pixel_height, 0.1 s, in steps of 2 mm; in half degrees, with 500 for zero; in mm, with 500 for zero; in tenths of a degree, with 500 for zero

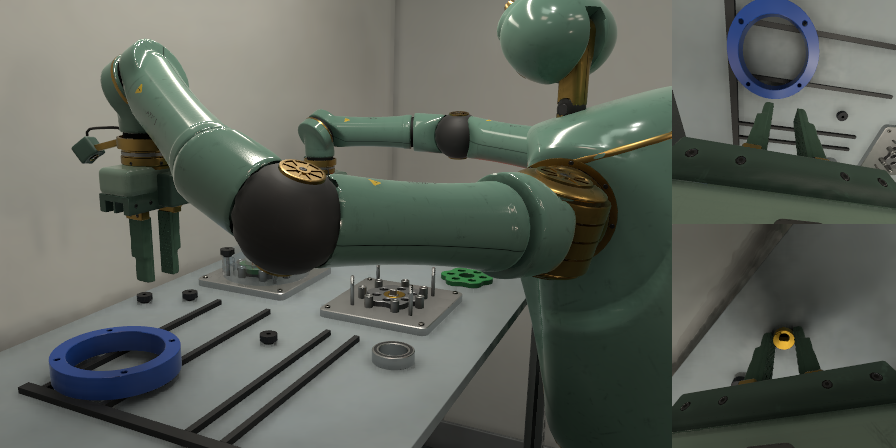R -34 362 1462, 0 100 0, 86 0 51, 24. L -206 236 767, 0 100 0, 53 0 85, 27. Base. Camera 1195, 0 24 97, 100 0 0

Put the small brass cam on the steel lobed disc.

R319224420500500500476 L157266479 B500500500
